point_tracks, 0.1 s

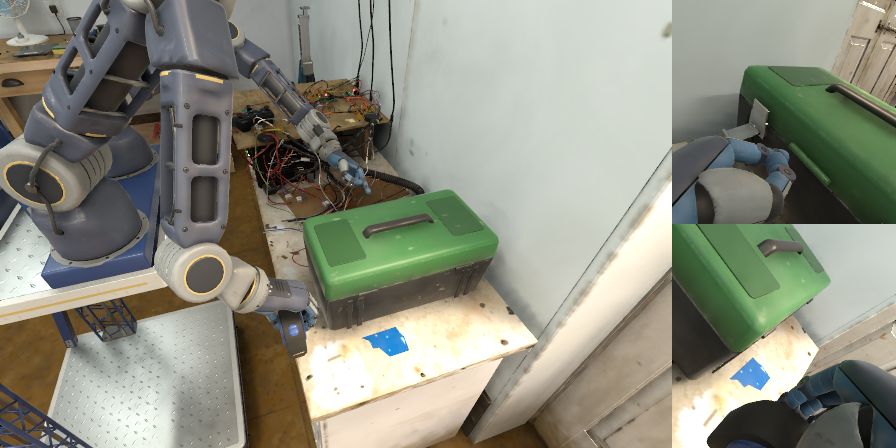R -76 159 575, 1 75 66, 94 -24 26, 26, tips 12 19 104, 17 57 106, 3 58 105, -11 58 102. L 33 -87 893, -5 94 -33, -99 -9 -11, 0, tips 28 -66 80, 24 -89 104, 4 -34 54, -9 -32 50. Camera 688, -1 -76 -65
0: (281.4, 270.1, 0.496)
1: (275.9, 321.9, 0.569)
2: (302.7, 313.3, 0.581)
3: (0.012, 0.019, 0.104)
4: (0.017, 0.057, 0.106)
5: (0.003, 0.058, 0.105)
6: (-0.011, 0.058, 0.102)
10: (349.5, 149.4, 0.933)
11: (343.9, 189.1, 0.892)
12: (351.4, 189.9, 0.894)
13: (0.028, -0.066, 0.080)
14: (0.024, -0.089, 0.104)
15: (0.004, -0.034, 0.054)
16: (-0.009, -0.032, 0.050)

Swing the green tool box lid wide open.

0: (281.5, 269.7, 0.496)
1: (280.2, 320.2, 0.571)
2: (298.5, 314.3, 0.579)
3: (0.013, 0.046, 0.095)
4: (0.017, 0.039, 0.099)
5: (0.003, 0.052, 0.103)
6: (-0.010, 0.052, 0.101)
10: (353.3, 164.0, 0.958)
11: (347.9, 201.6, 0.908)
12: (355.3, 202.4, 0.910)
14: (0.024, -0.093, 0.102)
16: (-0.009, -0.031, 0.050)
